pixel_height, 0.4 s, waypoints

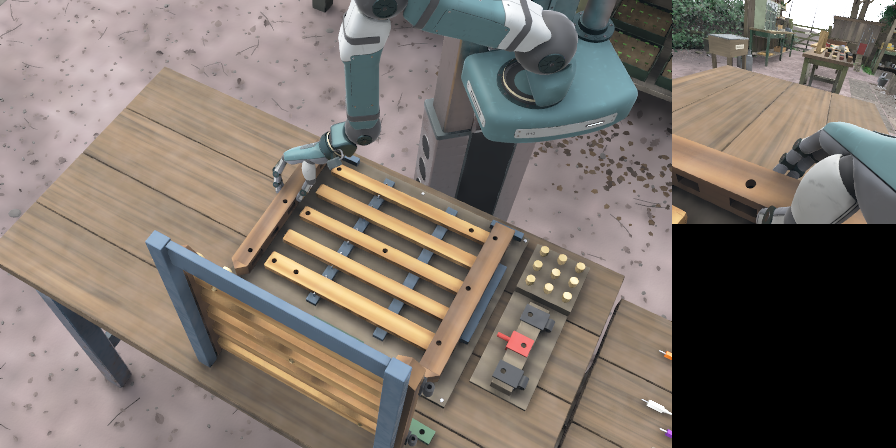R -107 1340 920, -26 86 -44, -86 0 50, 33, tips 15 24 124, 23 72 125, 6 72 125. Base. Camera 1397, 0 85 53, 100 0 0

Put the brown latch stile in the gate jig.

R290193046501500500485t505538484i498479494m499480493 B500500500
